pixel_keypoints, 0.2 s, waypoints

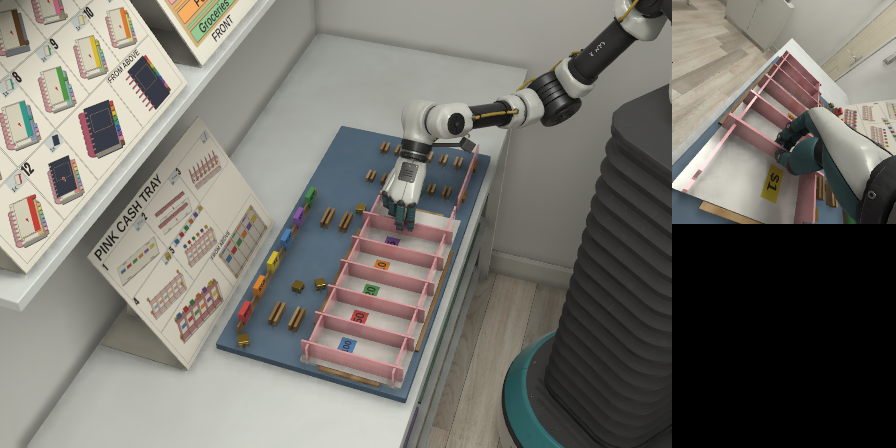R 150 -2 1702, -4 76 65, -34 60 -72, 0, tips 15 39 124, 24 53 125, 5 53 125, -10 43 56, -22 42 51. Base. Camera 1261, -2 -71 -70

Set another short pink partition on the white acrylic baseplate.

R575433502571494503567506501t502515494i497492497m500493496r500500500l500500500 B500500500
